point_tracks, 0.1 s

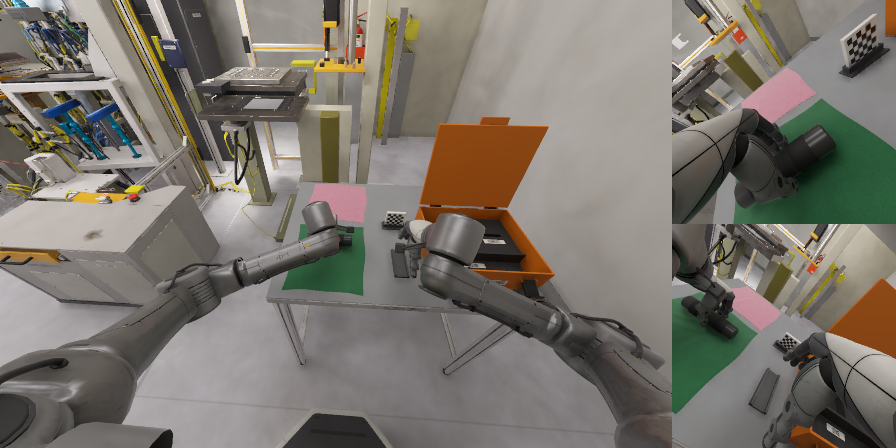R 196 80 615, 0 67 74, 5 -74 67, 104, tips 9 -10 133, 25 112 135, 6 113 135, -11 113 131. L -18 55 811, 0 72 70, -9 70 -71, 37, tips 14 -23 134, 25 -75 136, 6 -76 135, -11 -76 132. Base. Camera 1449, 0 -71 -70
0: (418.6, 222.9, 0.526)
1: (410.2, 272.2, 0.574)
2: (403.0, 234.7, 0.656)
3: (0.009, -0.010, 0.133)
4: (0.025, 0.112, 0.135)
5: (0.006, 0.113, 0.135)
6: (-0.011, 0.113, 0.131)
10: (329.1, 213.5, 0.727)
11: (329.0, 244.2, 0.790)
12: (330.7, 232.5, 0.831)
13: (0.014, -0.023, 0.134)
14: (0.025, -0.075, 0.136)
15: (0.006, -0.076, 0.135)
16: (-0.011, -0.076, 0.132)
base: (0.000, 0.000, 0.000)

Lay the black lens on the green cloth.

0: (418.3, 226.6, 0.529)
1: (410.2, 277.0, 0.569)
2: (403.9, 240.3, 0.657)
5: (0.007, 0.113, 0.135)
10: (329.1, 213.6, 0.727)
11: (329.2, 242.7, 0.796)
12: (330.5, 234.0, 0.826)
13: (0.015, -0.045, 0.129)
14: (0.024, -0.063, 0.133)
15: (0.006, -0.070, 0.133)
16: (-0.011, -0.073, 0.131)
